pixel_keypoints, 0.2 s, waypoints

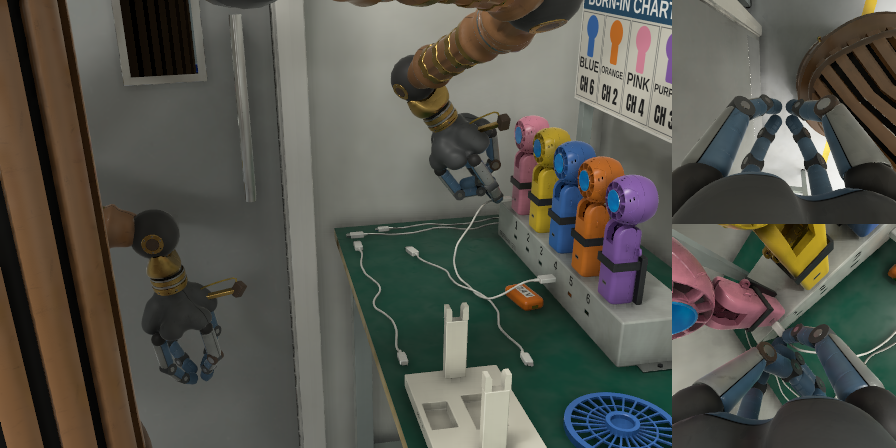R 306 -57 1348, 60 71 37, -79 59 13, 0, tips 0 35 115, 9 1 176, 0 -7 140, -9 1 175. L -250 263 1269, 16 87 46, 82 14 -56, 16, tips 0 18 179, 18 0 178, 0 -18 179, -17 0 178. Base. Camera 1386, -4 -92 -38

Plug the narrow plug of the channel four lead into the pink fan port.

R624385502t500499506i492499495m500493490r509501494 L345634500368717501356712499t500500500i500500500m500500500r500500500
